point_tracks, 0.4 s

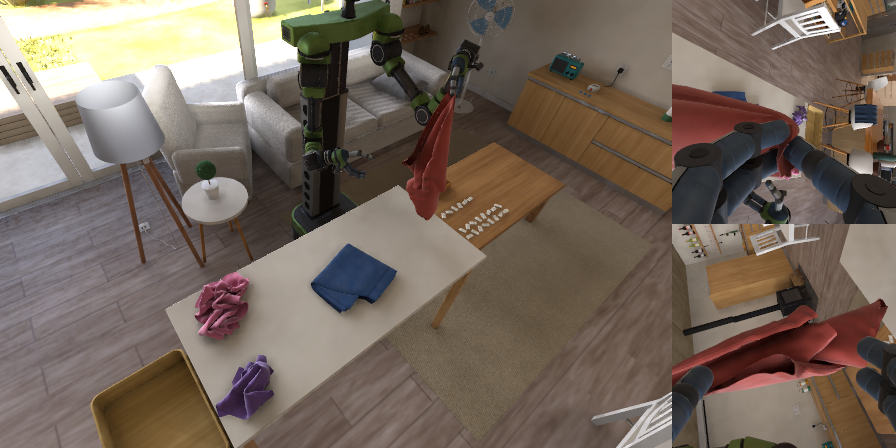R 128 -245 1512, 95 29 10, -24 50 83, 99, tips 0 -59 146, 12 57 147, -12 58 147. L 446 -497 1354, -26 96 -11, -44 -22 -87, 0, tips 0 7 146, 12 -5 146, -12 -5 148. Base. Camera 2140, 5 -66 -75
0: (338.3, 156.6, 1.500)
1: (369.7, 156.0, 1.462)
2: (361.1, 173.8, 1.562)
3: (0.000, -0.059, 0.146)
4: (0.012, 0.057, 0.147)
5: (-0.012, 0.058, 0.147)
10: (459.1, 63.5, 1.368)
11: (451.9, 90.8, 1.346)
12: (452.6, 93.7, 1.363)
13: (0.000, 0.007, 0.146)
14: (0.012, -0.005, 0.146)
15: (-0.012, -0.005, 0.148)
base: (0.000, 0.000, 0.000)

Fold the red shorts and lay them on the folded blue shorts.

0: (348.0, 156.9, 1.519)
1: (379.0, 158.1, 1.496)
2: (369.8, 168.0, 1.596)
3: (0.000, -0.054, 0.145)
4: (0.012, 0.053, 0.146)
5: (-0.012, 0.053, 0.146)
10: (459.1, 63.4, 1.368)
11: (451.9, 90.6, 1.345)
12: (452.6, 93.5, 1.363)
13: (0.000, -0.026, 0.123)
14: (0.012, 0.021, 0.131)
15: (-0.012, 0.024, 0.131)
